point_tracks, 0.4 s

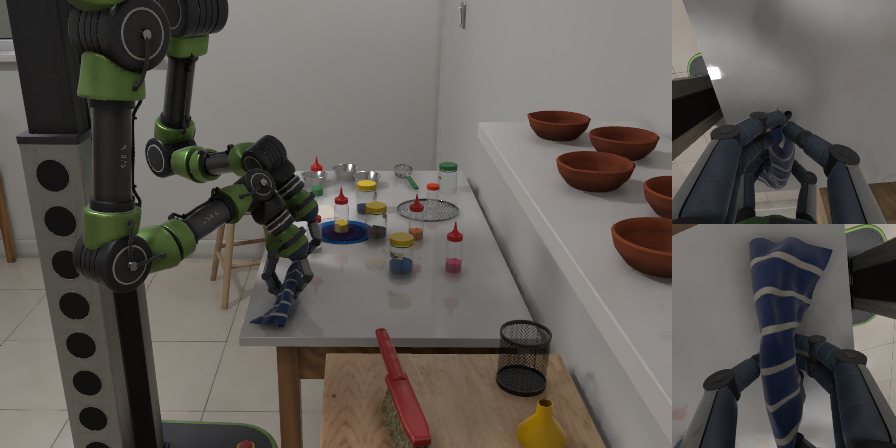R -102 145 1514, 0 93 37, -97 -9 22, 10, tips 0 -13 145, 12 15 146, -12 13 146. L -81 69 1575, 2 93 37, 97 7 -22, 0, tips 0 7 143, 12 -8 146, -12 -8 145. Base. Camera 728, -1 -93 -37
0: (286.0, 239.0, 1.470)
1: (294.1, 291.0, 1.511)
2: (280.8, 289.6, 1.517)
3: (0.000, -0.013, 0.145)
4: (0.012, 0.015, 0.146)
5: (-0.012, 0.013, 0.146)
10: (296.7, 203.6, 1.531)
11: (302.9, 254.3, 1.573)
12: (294.3, 253.6, 1.577)
13: (0.000, 0.007, 0.143)
14: (0.012, -0.008, 0.146)
15: (-0.012, -0.008, 0.145)
base: (0.000, 0.000, 0.000)

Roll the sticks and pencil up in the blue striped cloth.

0: (286.2, 237.4, 1.469)
1: (294.2, 289.5, 1.510)
2: (281.2, 288.1, 1.516)
13: (0.000, 0.005, 0.142)
14: (0.012, -0.007, 0.144)
15: (-0.012, -0.007, 0.144)
